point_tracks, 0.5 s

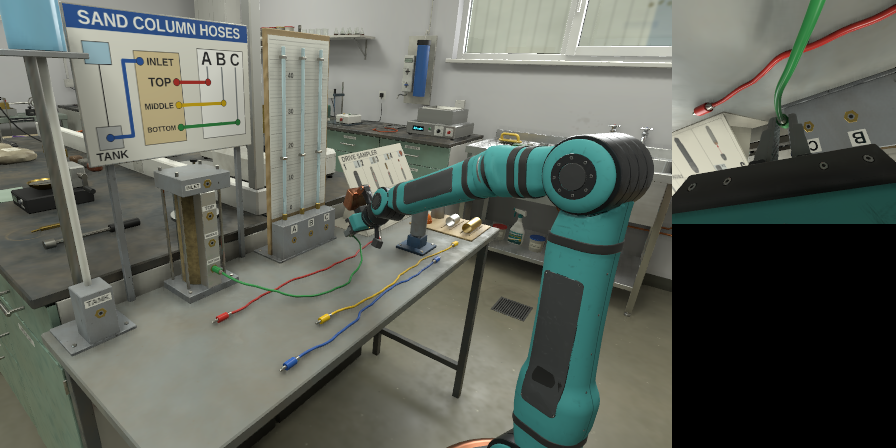R 46 26 1298, -46 36 81, -82 17 -54, 15. Base. Camera 1371, 4 -93 -36
0: (369.1, 217.2, 1.201)
1: (353.7, 230.3, 1.307)
2: (345.0, 232.2, 1.289)
base: (0.000, 0.000, 0.000)

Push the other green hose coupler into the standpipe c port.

0: (365.4, 214.1, 1.224)
1: (343.0, 228.7, 1.314)
2: (338.9, 230.3, 1.300)
